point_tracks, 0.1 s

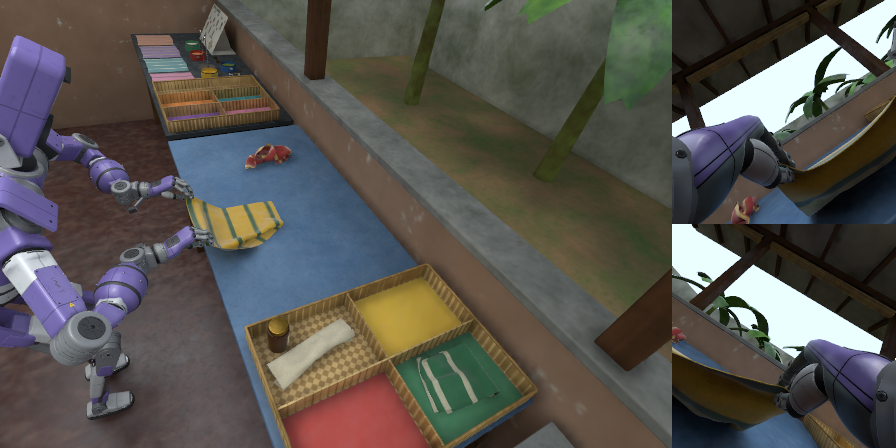R -428 55 1226, 58 17 80, 55 -80 -24, 0, tips 16 39 123, 21 54 125, 4 55 124, -13 50 121. L -559 -106 1409, 71 34 62, -65 67 37, 0, tips 15 -39 125, 24 -50 126, 4 -50 126, -13 -47 121. Base. Camera 1025, 11 -74 -66
0: (172.3, 234.4, 1.130)
1: (204.6, 242.0, 1.228)
2: (207.5, 237.2, 1.223)
3: (0.016, 0.039, 0.123)
4: (0.021, 0.054, 0.125)
5: (0.004, 0.055, 0.124)
6: (-0.013, 0.050, 0.121)
10: (156.7, 182.1, 1.335)
11: (187.1, 196.9, 1.413)
12: (189.7, 193.3, 1.405)
13: (0.015, -0.039, 0.125)
14: (0.024, -0.050, 0.126)
15: (0.004, -0.050, 0.126)
16: (-0.013, -0.047, 0.121)
base: (0.000, 0.000, 0.000)

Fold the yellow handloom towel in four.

0: (173.0, 226.4, 1.113)
1: (204.9, 235.8, 1.211)
2: (208.0, 231.0, 1.207)
3: (0.016, 0.051, 0.119)
4: (0.020, 0.044, 0.121)
5: (0.004, 0.052, 0.123)
6: (-0.013, 0.051, 0.121)
10: (157.5, 172.2, 1.313)
11: (187.5, 188.6, 1.392)
12: (190.4, 184.9, 1.385)
13: (0.017, -0.059, 0.118)
14: (0.020, -0.038, 0.121)
15: (0.005, -0.043, 0.123)
